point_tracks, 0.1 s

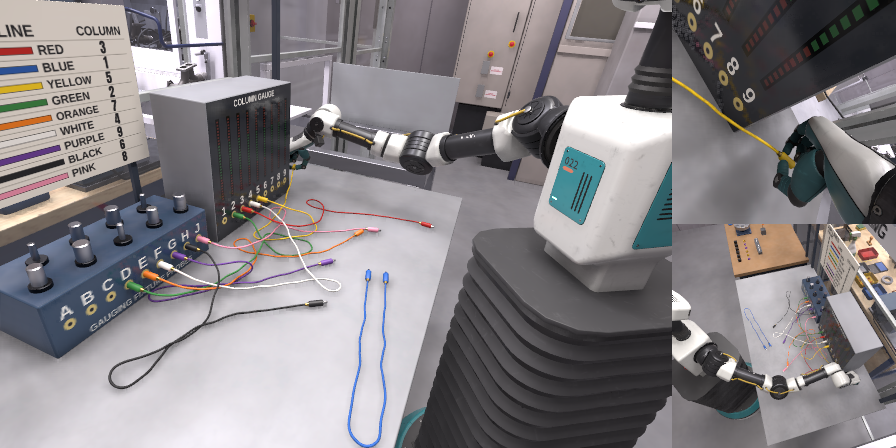R -143 -184 1281, -7 73 68, -100 -7 -2, 1, tips 18 35 106, 18 58 108, 7 43 67, -9 40 60, -21 39 54. Base. Camera 515, 8 -87 -48
0: (292.5, 137.7, 1.198)
1: (295.8, 169.0, 1.281)
2: (289.7, 168.6, 1.280)
3: (0.018, 0.035, 0.106)
4: (0.018, 0.058, 0.108)
5: (0.007, 0.043, 0.067)
6: (-0.009, 0.040, 0.060)
7: (-0.021, 0.039, 0.054)
base: (0.000, 0.000, 0.000)

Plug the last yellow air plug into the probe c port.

0: (292.4, 137.8, 1.198)
1: (295.7, 169.1, 1.281)
2: (289.8, 168.7, 1.280)
3: (0.018, 0.040, 0.104)
4: (0.019, 0.053, 0.105)
5: (0.007, 0.043, 0.064)
6: (-0.010, 0.040, 0.058)
7: (-0.021, 0.040, 0.053)
